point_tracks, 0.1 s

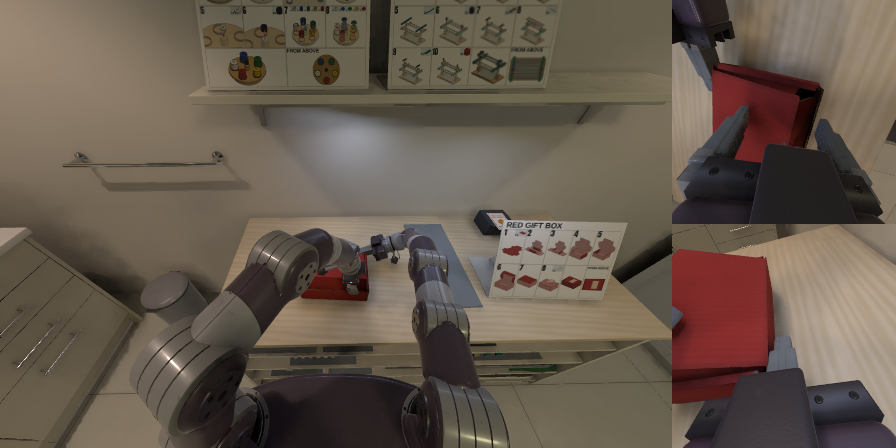R 89 124 939, -88 31 35, 4 -69 72, 0. L 63 189 792, 17 50 85, -3 86 -50, 91. Base. Camera 798, 0 -72 -69
0: (383.6, 244.7, 0.897)
1: (356.2, 254.6, 0.932)
2: (356.1, 250.8, 0.946)
10: (349.0, 264.9, 0.691)
11: (353.0, 292.4, 0.765)
12: (352.8, 261.6, 0.820)
base: (0.000, 0.000, 0.000)

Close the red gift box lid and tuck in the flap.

0: (383.6, 244.7, 0.897)
1: (356.2, 254.5, 0.932)
2: (356.1, 250.8, 0.946)
10: (350.8, 266.3, 0.688)
11: (353.6, 295.7, 0.756)
12: (353.2, 265.1, 0.818)
